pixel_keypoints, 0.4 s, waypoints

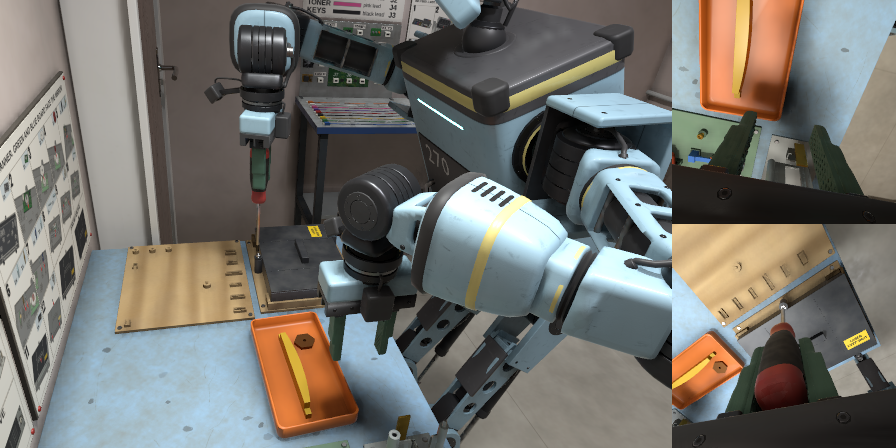R -127 -80 846, -8 88 47, 8 -46 88, 29. L 29 156 636, -9 87 49, 96 -6 28, 51. Base. Camera 1399, 9 -87 -48

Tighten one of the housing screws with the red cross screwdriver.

R425326501428431522420426483 L533565500
